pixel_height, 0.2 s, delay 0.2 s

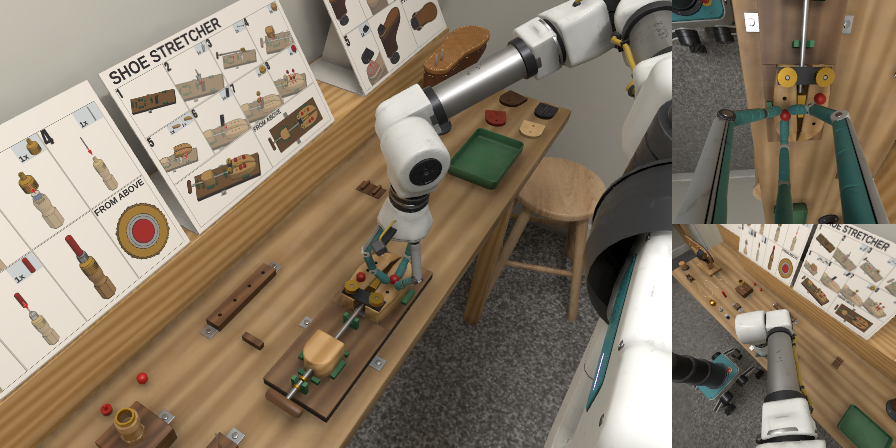R 103 770 661, -2 100 8, -44 -8 89, 13, tips 0 -10 199, 11 7 199, -12 8 199. Base. Camera 835, 0 69 72, 100 0 0

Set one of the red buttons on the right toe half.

R394278066500500500506t500496500i503501500m497501500 B500500500
